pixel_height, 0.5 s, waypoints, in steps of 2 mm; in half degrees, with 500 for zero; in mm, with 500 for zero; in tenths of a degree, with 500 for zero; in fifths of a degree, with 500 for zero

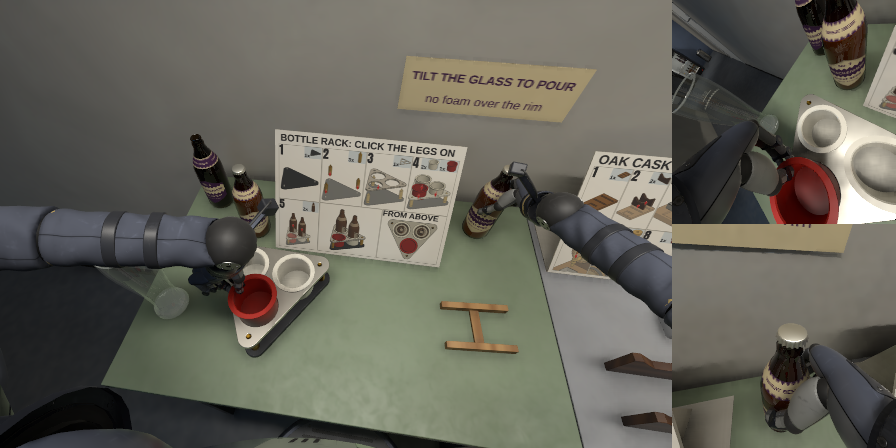R 375 621 511, -41 85 33, 63 0 78, 60, tips 15 11 125, 22 85 125, 4 86 125, -13 82 122, -27 83 109. L -200 603 278, 16 98 -15, 86 -21 -46, 0, tips 15 -38 123, 24 -52 125, 6 -51 125, -11 -43 56, -22 -42 51. Base. Head 9 54. Camera 1599, 0 81 58, 100 0 0

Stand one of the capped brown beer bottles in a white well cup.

R488201489500500500485t502531493i499480498m500489498r500495500l500499500 L240295475500500500500t503473487i496512494m498514492r500500500l501501501 B500500500
